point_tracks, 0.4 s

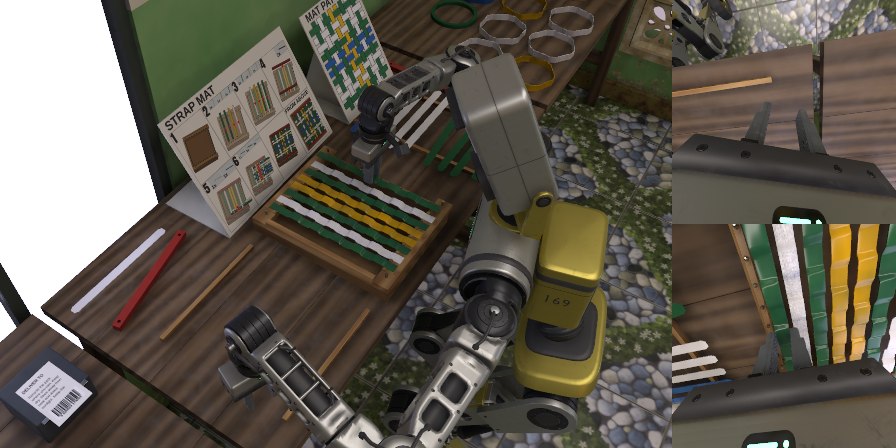R 82 -114 1599, 0 65 76, -56 63 -54, 18. L -129 295 1198, 0 65 76, -83 43 -37, 36. Base. Camera 1206, 0 -65 -76
0: (373.1, 134.4, 1.508)
1: (375.2, 168.6, 1.610)
2: (366.4, 178.4, 1.589)
10: (254.2, 359.8, 1.106)
11: (246.1, 403.0, 1.188)
12: (274.0, 386.2, 1.208)
base: (0.000, 0.000, 0.000)

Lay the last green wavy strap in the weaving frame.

0: (373.5, 134.6, 1.510)
1: (375.0, 169.3, 1.610)
2: (367.3, 177.9, 1.592)
10: (254.0, 360.0, 1.106)
11: (246.0, 403.1, 1.188)
12: (273.9, 386.3, 1.208)
